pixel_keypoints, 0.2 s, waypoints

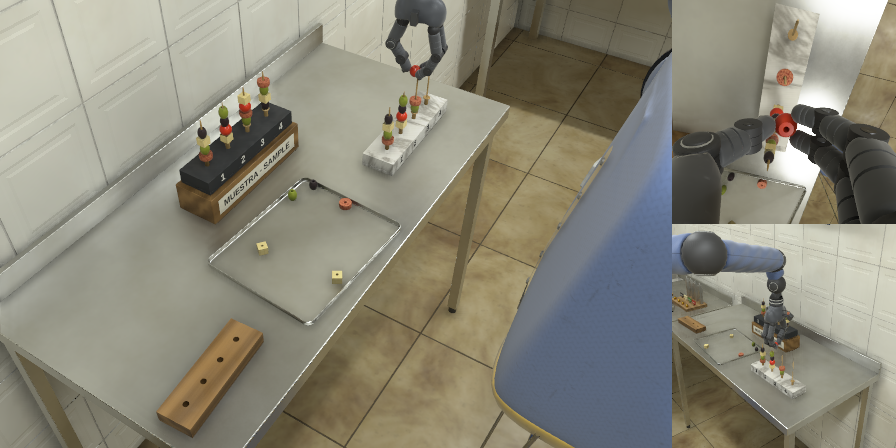R 179 -358 1578, -1 72 70, 92 28 -27, 14, tips 0 -20 176, 15 17 178, -15 17 179. Base. Camera 1070, 0 -71 -71

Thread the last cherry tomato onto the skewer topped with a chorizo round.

R585181511577251510585254512t500503499i500498499m500497499 B500500500
